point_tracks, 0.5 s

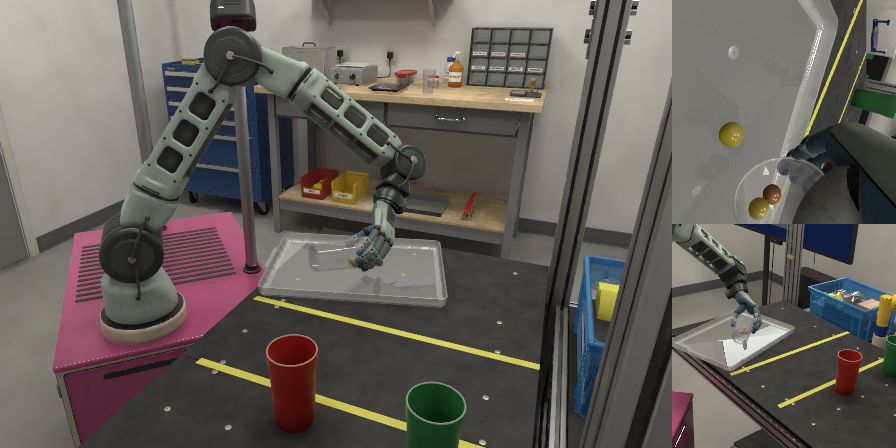R 45 63 1055, -77 63 10, 37 58 -73, 57, tips 12 5 104, 18 74 105, 4 75 105, -11 74 102, -23 71 92. Camera 528, 0 -92 -39
0: (402.6, 217.0, 1.043)
1: (349.6, 242.2, 1.083)
2: (364.7, 265.3, 1.027)
3: (0.012, 0.005, 0.104)
4: (0.018, 0.074, 0.105)
5: (0.004, 0.075, 0.105)
6: (-0.011, 0.074, 0.102)
7: (-0.023, 0.071, 0.092)

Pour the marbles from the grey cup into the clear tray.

0: (404.1, 219.6, 1.048)
1: (351.6, 245.4, 1.080)
2: (363.4, 264.0, 1.034)
3: (0.013, 0.032, 0.101)
4: (0.017, 0.060, 0.104)
5: (0.003, 0.067, 0.104)
6: (-0.011, 0.070, 0.102)
7: (-0.023, 0.072, 0.092)
